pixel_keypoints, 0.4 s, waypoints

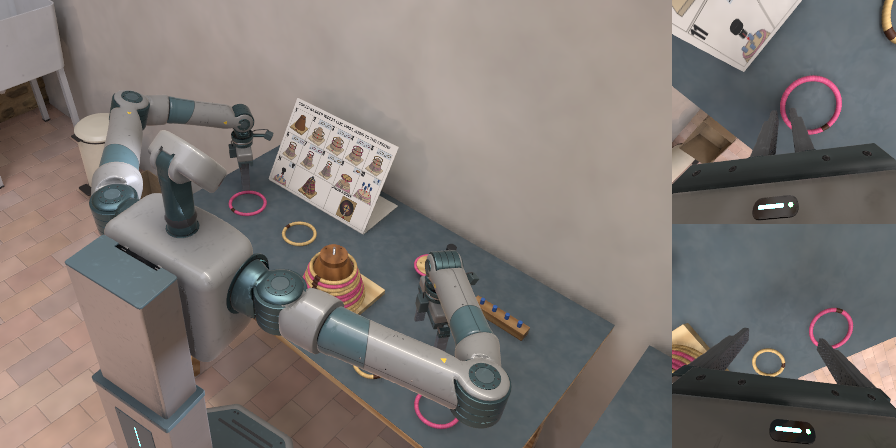R 229 287 1627, -5 74 67, 18 67 -72, 128. L -303 -135 2178, -4 74 67, 22 66 -72, 22. Base. Camera 1410, 4 -74 -67

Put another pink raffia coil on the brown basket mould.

R611712470597718473610796470 L407395500 B500500500
